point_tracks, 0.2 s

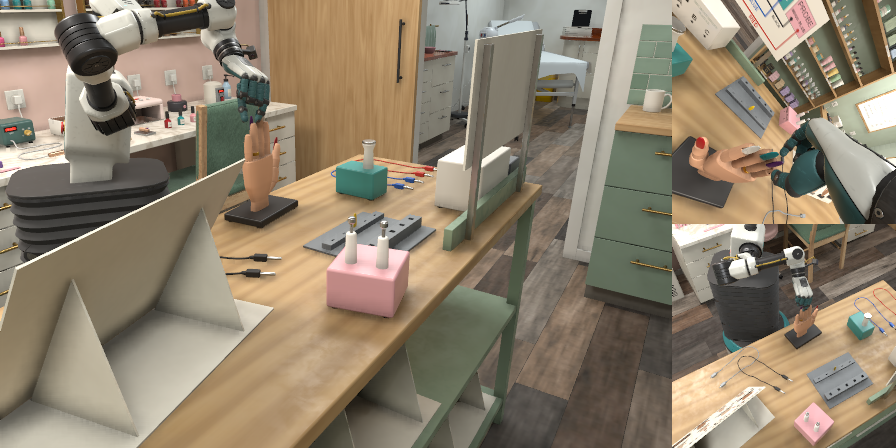R -194 -248 1286, -6 100 7, 84 9 -54, 12, tips 15 28 124, 15 66 125, 6 43 70, -10 40 61, -22 39 56. Base. Camera 503, 1 -93 -38
0: (253.3, 62.1, 1.277)
1: (245.4, 115.3, 1.294)
2: (255.9, 115.1, 1.277)
3: (0.015, 0.028, 0.124)
4: (0.015, 0.066, 0.125)
5: (0.006, 0.043, 0.070)
6: (-0.010, 0.040, 0.061)
7: (-0.022, 0.039, 0.056)
base: (0.000, 0.000, 0.000)

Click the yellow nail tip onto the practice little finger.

0: (255.3, 54.3, 1.268)
1: (247.2, 108.0, 1.285)
2: (257.7, 107.7, 1.268)
3: (0.015, 0.027, 0.124)
4: (0.015, 0.065, 0.125)
5: (0.006, 0.044, 0.073)
6: (-0.010, 0.040, 0.066)
7: (-0.021, 0.038, 0.058)
